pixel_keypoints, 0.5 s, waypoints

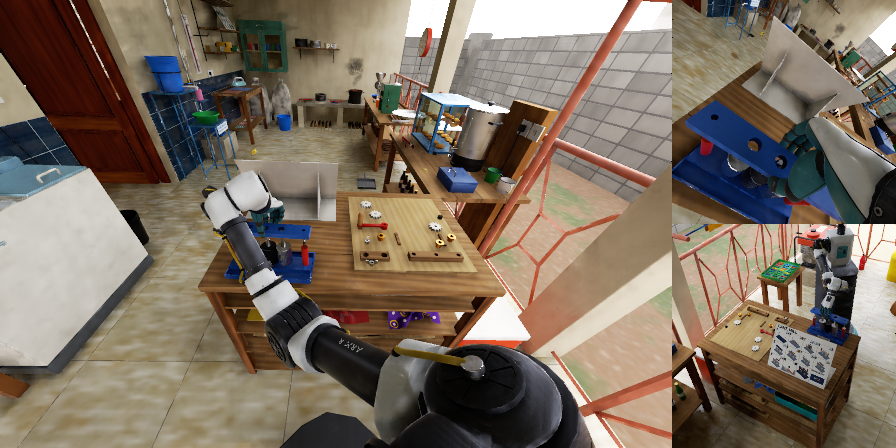R -220 10 698, -8 77 63, 2 -63 77, 44, tips 15 17 125, 21 76 126, 3 76 126, -12 76 121, -28 72 109. Base. Head -40 36. Camera 1432, 4 -79 -62

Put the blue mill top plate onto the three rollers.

R425465521428519529431505511t501534490i500480496m500489497r501496499l500500500 B500500500
